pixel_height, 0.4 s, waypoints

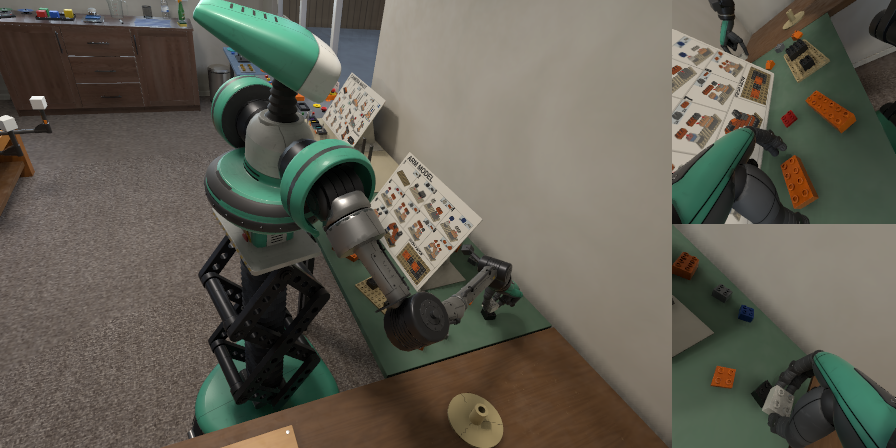R 544 811 748, 0 100 -1, 87 0 49, 26, tips 15 26 124, 24 66 125, 5 66 125, -10 43 56, -22 42 51. L 148 840 1127, -1 100 1, -72 -1 70, 84, tips 15 3 124, 23 -96 125, 7 -97 125, -10 -40 66, -21 -39 59. Base. Camera 884, 7 60 79, 99 -11 0

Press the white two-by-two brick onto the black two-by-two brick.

R456299085501443501485t503529489i498484495m500485494r500500500l500500500 L350220043500500500501t500499500i500500500m500500500r500500500l500500500 B500500500
